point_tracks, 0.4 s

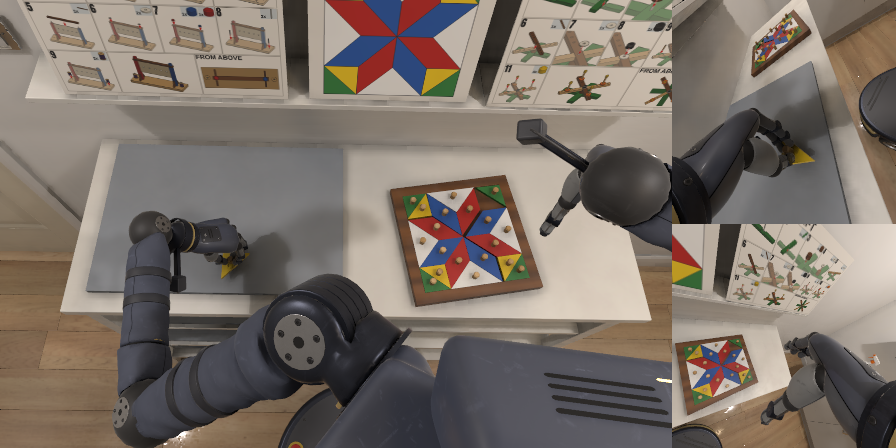R 322 -35 676, -3 41 91, 65 -69 33, 96, tips 15 -12 123, 21 106 124, 4 106 125, -13 107 122, -28 104 102. L -230 76 1056, -3 41 91, -94 30 -16, 6, tips 15 -36 124, 24 -58 125, 6 -56 125, -10 -41 64, -21 -39 57. Base. Camera 1057, 3 -41 -91
0: (615.6, 149.8, 0.567)
1: (546.8, 226.6, 0.657)
2: (588.0, 170.4, 0.695)
3: (0.015, -0.012, 0.123)
4: (0.021, 0.106, 0.124)
5: (0.004, 0.106, 0.125)
6: (-0.013, 0.107, 0.122)
7: (-0.028, 0.104, 0.102)
10: (217.9, 236.4, 0.947)
11: (222.4, 259.9, 1.054)
12: (234.3, 256.1, 1.059)
13: (0.015, -0.036, 0.124)
14: (0.024, -0.058, 0.125)
15: (0.006, -0.056, 0.125)
16: (-0.010, -0.041, 0.064)
17: (-0.021, -0.039, 0.057)
base: (0.000, 0.000, 0.000)

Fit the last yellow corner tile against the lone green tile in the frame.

0: (615.7, 149.9, 0.567)
1: (546.8, 226.6, 0.657)
2: (588.1, 170.5, 0.695)
10: (239.7, 227.1, 0.938)
11: (243.6, 251.8, 1.045)
12: (252.3, 247.9, 1.049)
13: (0.015, -0.039, 0.124)
14: (0.023, -0.056, 0.125)
15: (0.006, -0.055, 0.125)
17: (-0.021, -0.039, 0.058)
